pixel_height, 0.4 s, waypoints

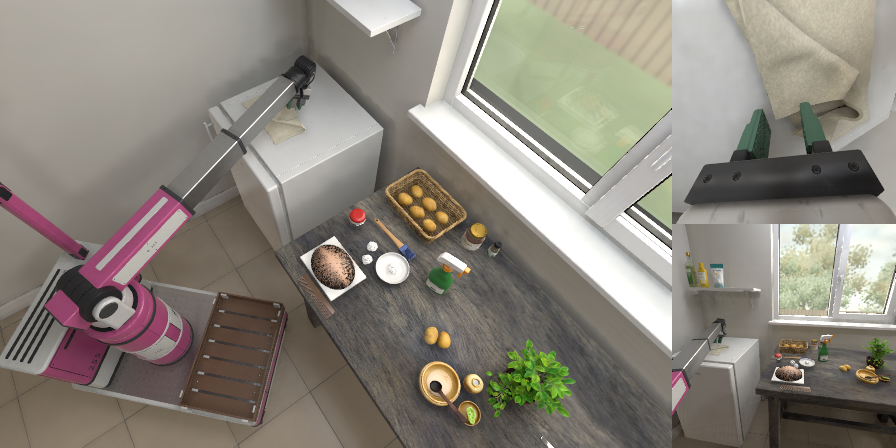R -183 1154 1258, -33 94 -12, -88 -35 -31, 39. Camera 1200, 0 87 50, 100 0 0

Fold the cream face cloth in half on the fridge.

R293108023500500500497
